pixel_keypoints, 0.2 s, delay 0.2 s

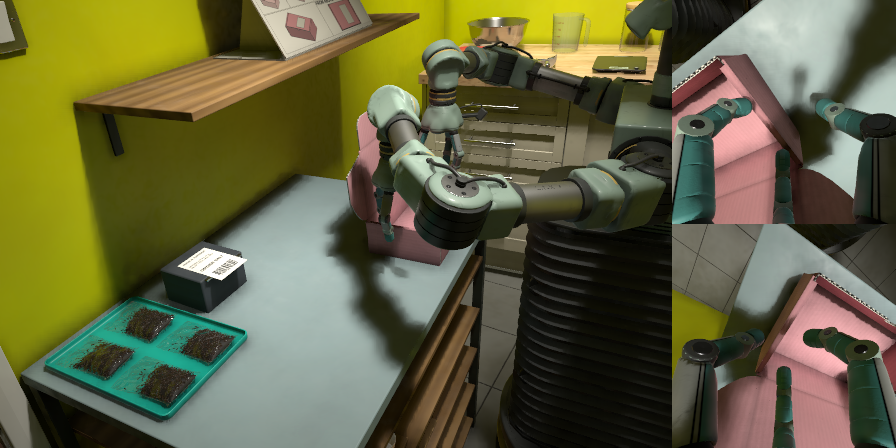R 250 -140 1250, 8 88 47, -48 45 -75, 47, tips 0 -32 146, 27 16 146, -27 16 146. L 126 0 1072, 9 87 48, -47 46 -75, 74, tips 0 45 147, 39 -23 149, -38 -24 148. Base. Camera 1413, -8 -88 -48

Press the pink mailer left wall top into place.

R604337500608404498600417502t500499500i500500500m500500500 L560417516551514512569481516t500500500i500500499m499501499 B500500500
